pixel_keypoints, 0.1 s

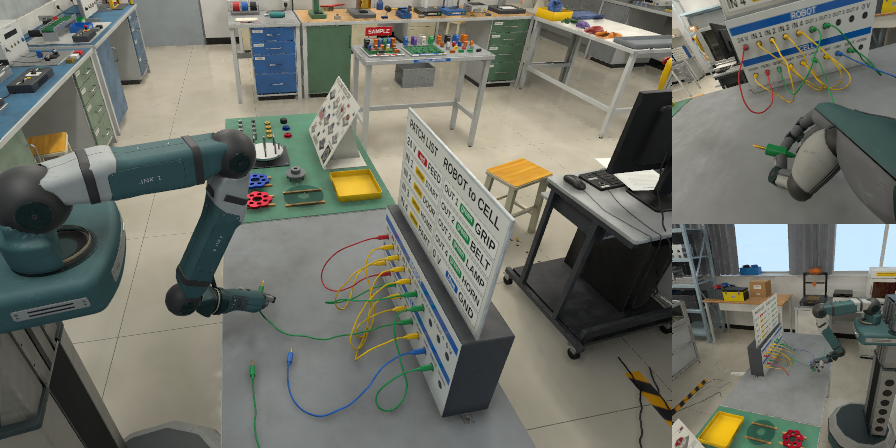R -200 191 1162, 16 5 99, 96 23 -16, 2, tips 18 34 107, 19 57 108, 6 45 63. Base. Camera 889, 1 -81 -58

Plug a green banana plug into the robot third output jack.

R414614496426612495431615496t500505498i501495498m500499500 B500500500
